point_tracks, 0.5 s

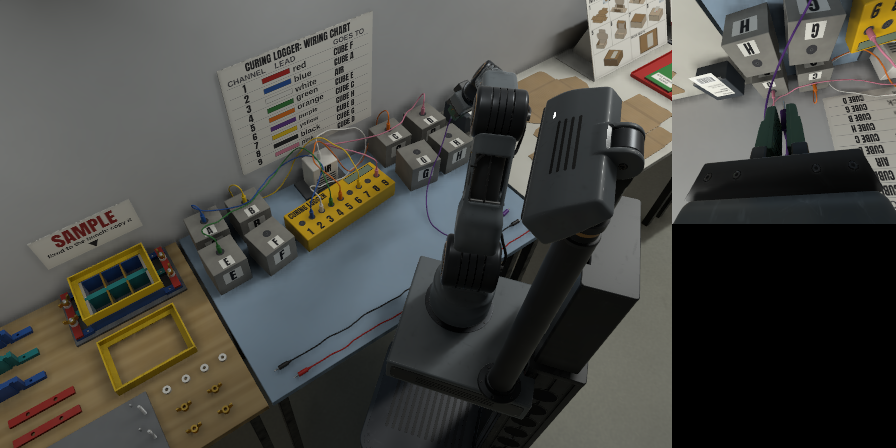R 336 -314 1459, -22 21 95, -86 42 -29, 10. Base. Camera 1242, -4 -62 -78
0: (475.9, 91.1, 1.345)
1: (459.9, 108.5, 1.464)
2: (451.3, 112.3, 1.455)
base: (0.000, 0.000, 0.000)

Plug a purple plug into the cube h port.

0: (476.2, 96.2, 1.441)
1: (459.8, 112.6, 1.559)
2: (454.4, 115.0, 1.553)
